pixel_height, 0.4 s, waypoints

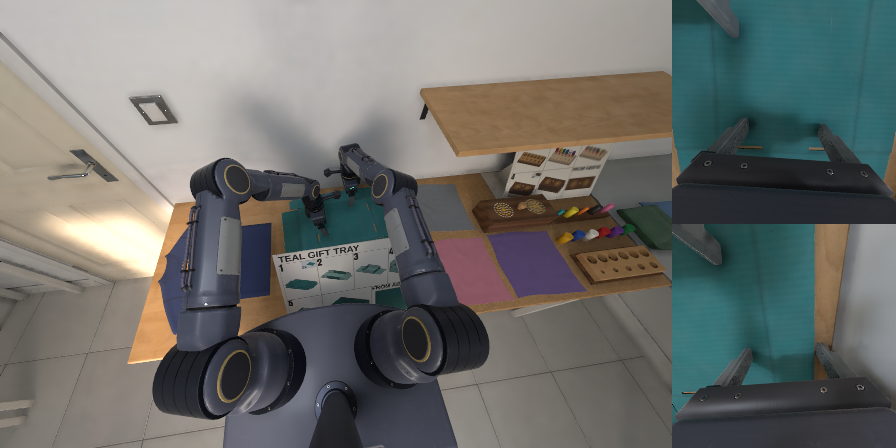R 54 794 643, 1 100 -5, -20 5 98, 92. L -49 792 502, 21 98 3, 15 0 -99, 100. Base. Head -8 58. Camera 809, 0 85 53, 100 0 0

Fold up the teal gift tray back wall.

R347195015500499500494 L323222013500500500501 E500500
